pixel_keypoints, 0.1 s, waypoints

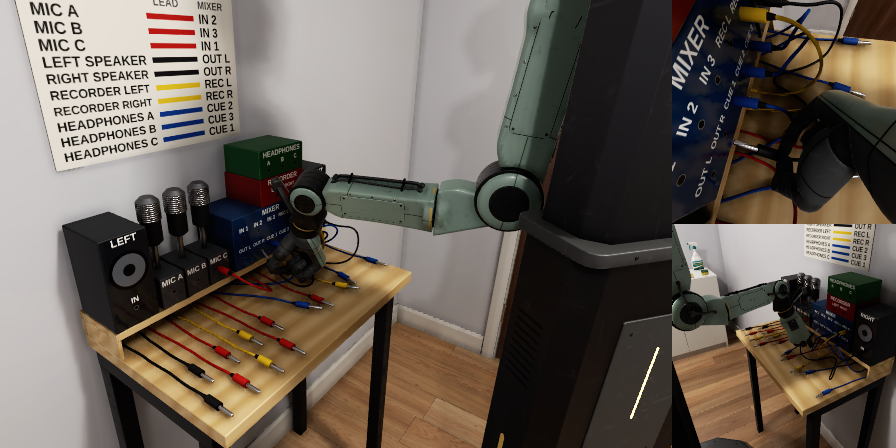R -133 117 978, -65 70 28, 59 23 78, 0, tips 22 46 129, 27 64 131, 8 54 76, -14 51 67. Base. Camera 539, 2 -92 -39

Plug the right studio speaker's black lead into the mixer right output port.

R473522508437574508443576508t501509495i500491495m500500501r500500501 B501500500
